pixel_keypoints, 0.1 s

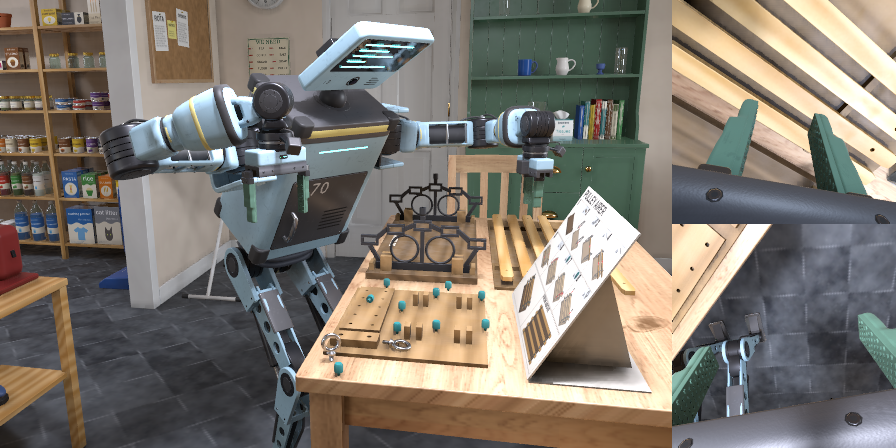R -112 -25 1157, 2 97 23, -75 17 -64, 110. L 534 -62 1634, 1 97 23, 19 23 -96, 41. Base. Camera 1250, -2 -97 -23

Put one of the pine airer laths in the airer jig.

R439386500 L714411513719479515702474510 B500500500
